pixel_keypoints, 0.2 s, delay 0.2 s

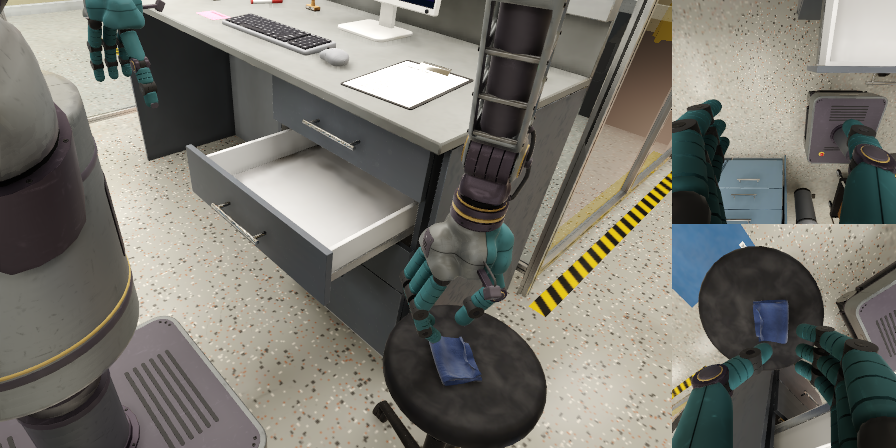R 211 174 872, -5 80 60, -99 3 -13, 40, tips 0 -35 232, 37 33 235, 0 33 235, -37 33 234. L -530 -365 1178, -6 80 60, 67 47 -57, 202, tips 0 120 232, 37 -117 234, 0 -117 234, -37 -117 234. Camera 1324, 6 -80 -60

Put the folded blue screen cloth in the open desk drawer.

R620603518618668515591669514t500500500i500500500m500500500r500500500 L285215500314308500278270500
